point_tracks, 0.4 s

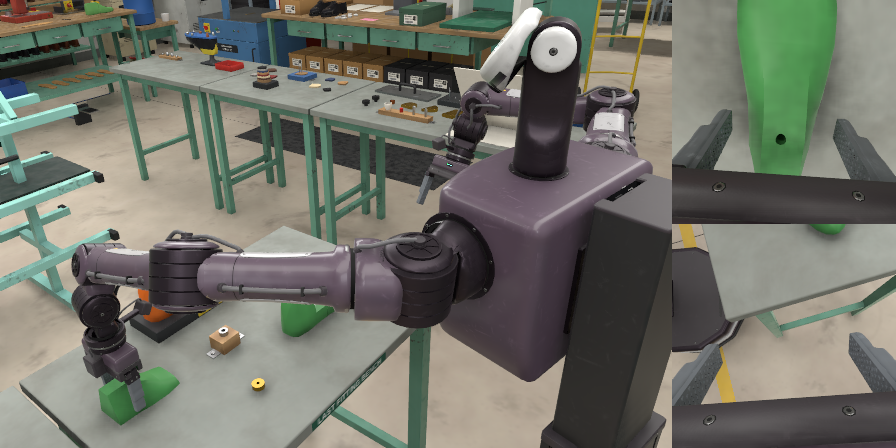R 258 -42 1422, -34 93 15, -64 -34 69, 110. L -403 319 1080, 5 87 48, 79 26 -56, 88. Base. Camera 820, -5 -87 -48
0: (456.1, 160.9, 1.404)
1: (458.6, 214.9, 1.377)
2: (418.9, 198.0, 1.467)
10: (107.3, 342.4, 1.022)
11: (139.6, 403.7, 1.050)
12: (106.7, 379.5, 1.110)
base: (0.000, 0.000, 0.000)

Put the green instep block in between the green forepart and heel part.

0: (456.2, 160.9, 1.404)
1: (458.7, 214.9, 1.377)
2: (419.0, 198.1, 1.467)
10: (110.5, 352.0, 1.033)
11: (142.3, 412.4, 1.061)
12: (109.4, 387.9, 1.120)
